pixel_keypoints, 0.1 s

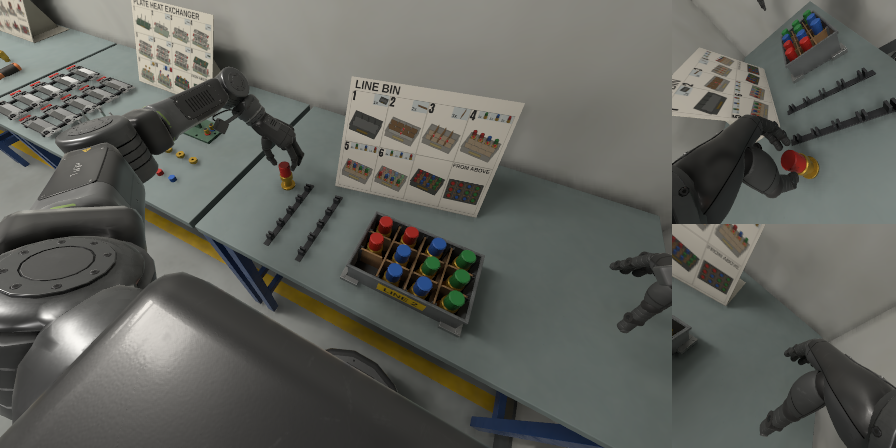R 496 121 460, 0 56 83, 46 -73 50, 96, tips 15 -12 123, 21 106 124, 4 106 125, -13 107 122, -28 104 102. L -148 -172 757, 0 56 83, -97 -18 13, 41, tips 15 -19 124, 24 -74 125, 7 -74 125, -10 -40 66, -22 -39 60. Base. Head 28 56. Camera 1475, 0 -56 -83

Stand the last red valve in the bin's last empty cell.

L440360517438411515458416515t500501500i500501500m500500500r500500500l501500499 B500500500
